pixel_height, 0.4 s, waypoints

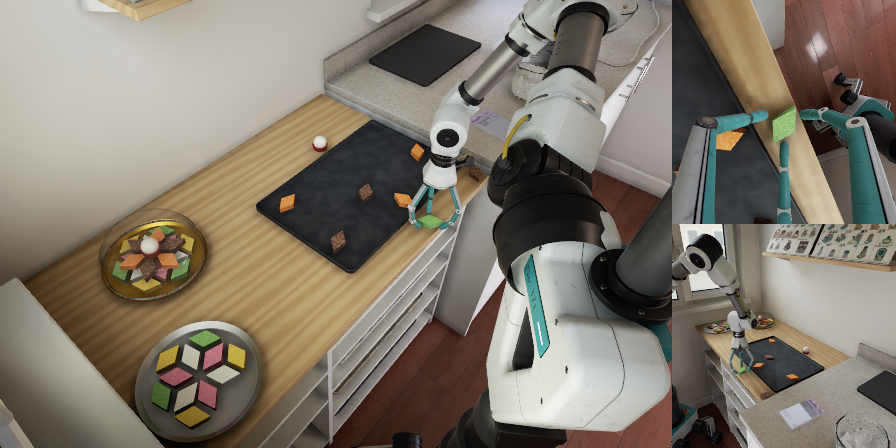R 246 899 824, 0 100 0, -7 0 -100, 56, tips 0 -35 199, 30 17 199, -29 17 199. Base. Camera 915, 0 74 67, 100 0 0

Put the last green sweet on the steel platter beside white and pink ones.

R429219017500500500490t500505500i496498500m504497500 B500500500
